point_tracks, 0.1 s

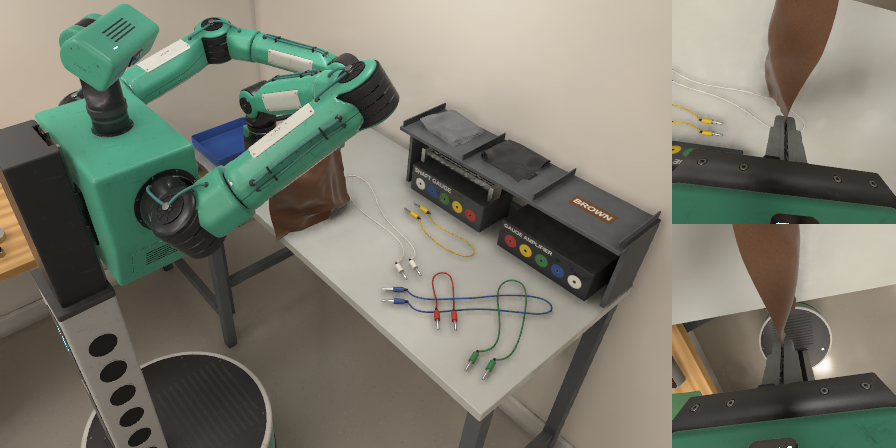R -176 -131 1473, 0 74 67, 62 52 -58, 2. L 9 -222 1588, -5 78 63, -64 -51 58, 2. Base. Camera 1891, 0 -77 -64
0: (261.5, 131.1, 1.393)
1: (263.1, 169.4, 1.479)
2: (267.8, 173.4, 1.467)
10: (340.8, 101.7, 1.513)
11: (335.9, 139.9, 1.595)
12: (341.0, 143.3, 1.582)
base: (0.000, 0.000, 0.000)

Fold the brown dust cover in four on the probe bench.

0: (257.7, 132.3, 1.411)
1: (259.4, 170.0, 1.498)
2: (263.7, 173.8, 1.486)
10: (336.6, 103.4, 1.531)
11: (331.8, 141.0, 1.613)
12: (336.4, 144.1, 1.602)
